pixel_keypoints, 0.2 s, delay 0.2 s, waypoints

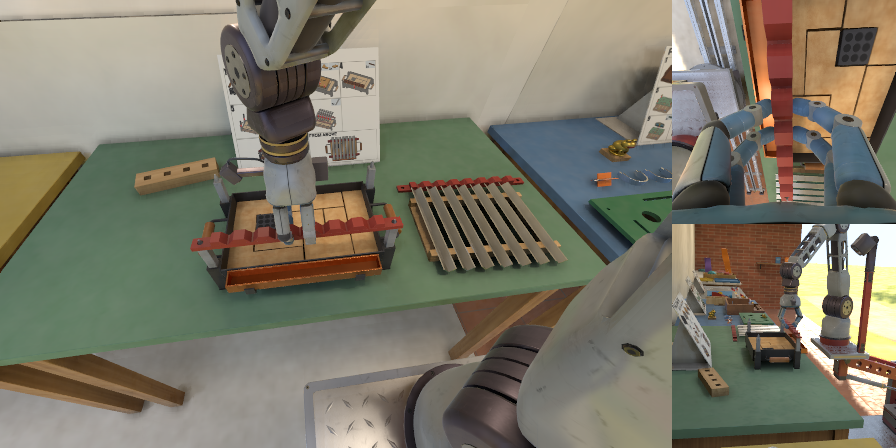R -63 9 457, 1 68 73, -12 -72 68, 16, tips 18 -17 144, 18 15 144, -18 15 144, -18 -17 144. Base. Camera 503, 0 -65 -76

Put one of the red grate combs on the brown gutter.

R453421505463515515462501493t500516492i500476488m500473486r500529485 B500500500
